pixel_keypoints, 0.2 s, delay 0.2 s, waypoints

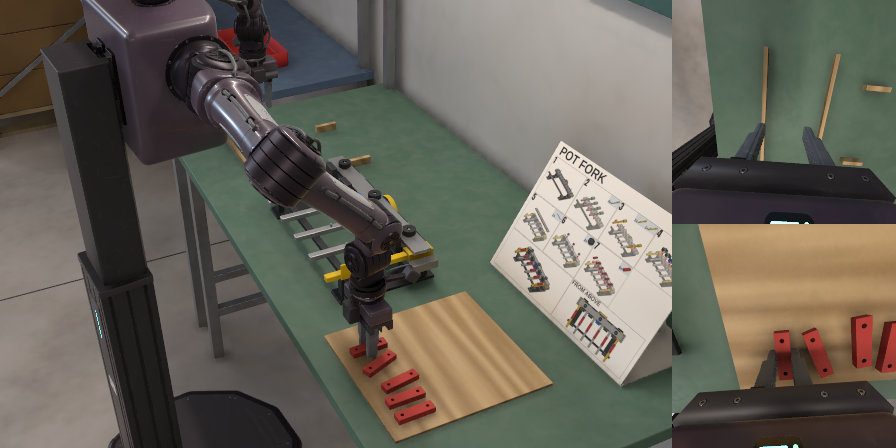R 61 229 1600, 3 84 55, 42 49 -77, 19. L -205 -308 2183, 2 83 55, 91 -24 34, 54. Base. Camera 1084, -3 -84 -55

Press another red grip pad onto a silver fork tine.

R525552504523624499528633508 L417256500434317500407325500 B500499500
